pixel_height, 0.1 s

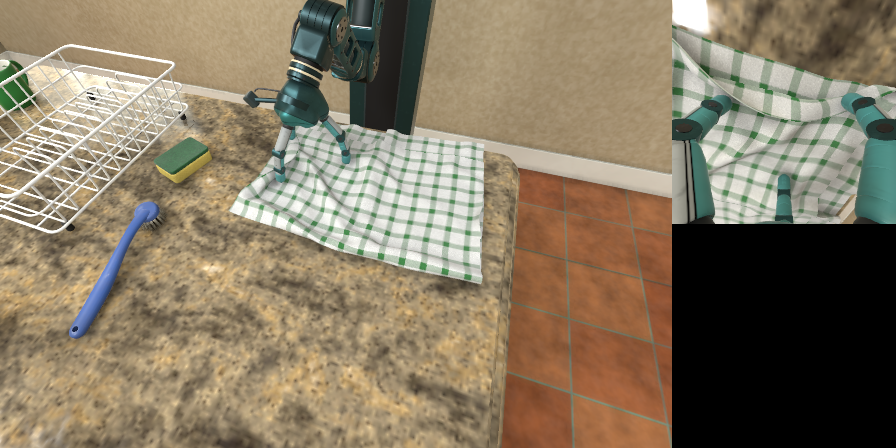R -81 481 555, -5 100 -5, 57 7 82, 143, tips 0 -75 153, 69 40 151, -73 42 151. Camera 498, -3 79 61, 100 4 0

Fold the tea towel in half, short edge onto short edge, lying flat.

R302155015499500500505t500496500i505503500m497501500
